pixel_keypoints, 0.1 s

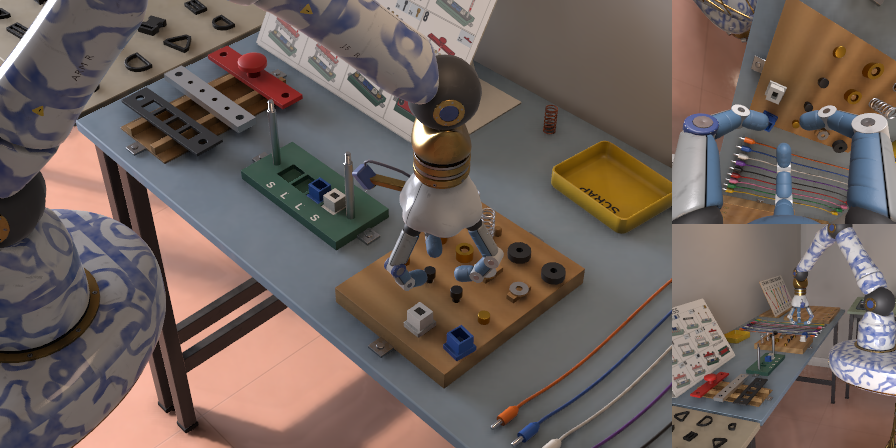R 118 55 1235, 4 74 67, 82 -41 40, 39, tips 0 -27 132, 24 14 133, -24 13 133. Base. Camera 988, -5 -74 -67

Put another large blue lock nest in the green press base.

R623498485600631486639597486i500500500m500500500 B500500500
